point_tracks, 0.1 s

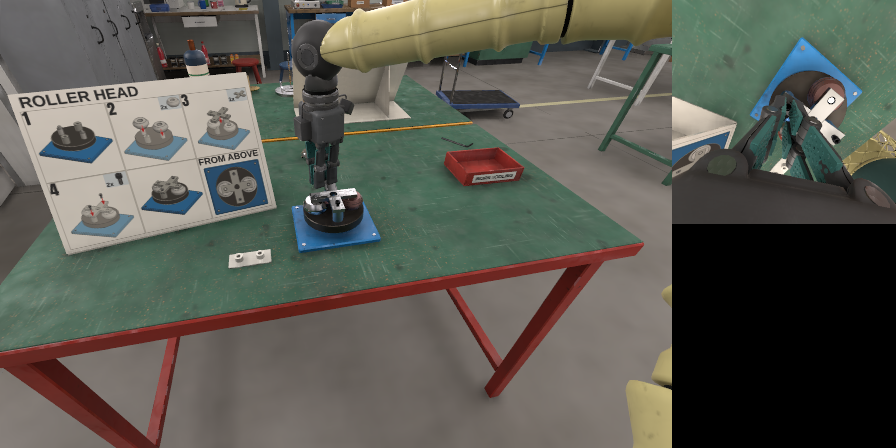R -27 -100 652, 0 77 64, 52 55 -66, 8. Camera 1263, 0 -77 -64
0: (320.2, 118.4, 0.575)
1: (318.9, 172.0, 0.661)
2: (325.5, 178.0, 0.643)

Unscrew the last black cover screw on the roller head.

0: (322.9, 119.8, 0.573)
1: (320.6, 175.2, 0.653)
2: (328.3, 178.1, 0.644)
